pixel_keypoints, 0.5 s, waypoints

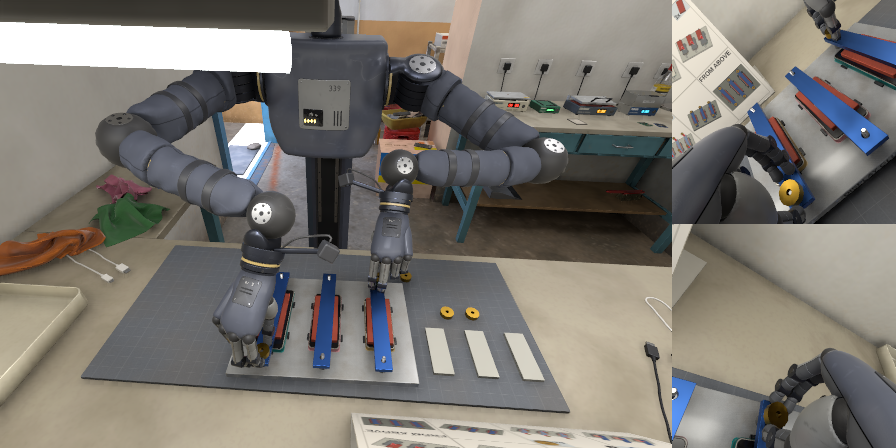R -124 204 511, -2 81 59, -34 55 -76, 19, tips 18 28 124, 25 63 126, 7 60 125, -10 43 56, -22 42 51. L 86 108 646, -2 80 60, 17 -58 79, 32, tips 15 -24 124, 23 -70 125, 6 -71 125, -10 -40 66, -22 -39 59. Base. Camera 533, 2 -80 -60

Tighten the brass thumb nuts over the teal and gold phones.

R415613499420663513430710487t498491500i500510500m500515500r500499506l500498504 L547508501543566494538587508t500499500i500508500m500508500r500500499l500500499 B500500500
